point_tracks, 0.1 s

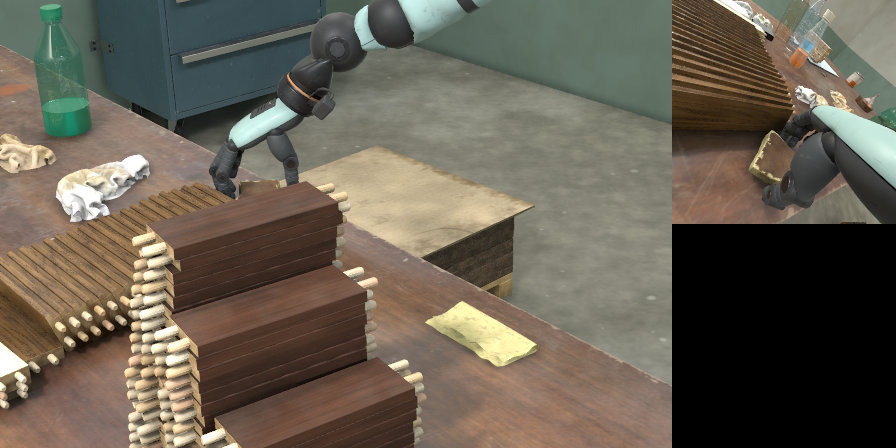R -105 -39 1519, 2 90 44, -100 1 2, 67, tips 15 6 124, 24 87 125, 5 87 125, -14 88 121, -37 87 110. Base. Camera 638, -4 -90 -43
0: (253.0, 110.6, 1.467)
1: (289.6, 193.6, 1.519)
2: (225.9, 194.5, 1.520)
3: (0.015, 0.006, 0.124)
4: (0.024, 0.087, 0.125)
5: (0.005, 0.087, 0.125)
6: (-0.014, 0.088, 0.121)
7: (-0.037, 0.087, 0.110)
base: (0.000, 0.000, 0.000)

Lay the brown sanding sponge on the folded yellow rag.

0: (253.5, 110.8, 1.467)
1: (288.8, 193.8, 1.519)
2: (227.8, 194.8, 1.520)
3: (0.015, 0.009, 0.124)
4: (0.024, 0.084, 0.125)
5: (0.005, 0.085, 0.125)
6: (-0.014, 0.086, 0.121)
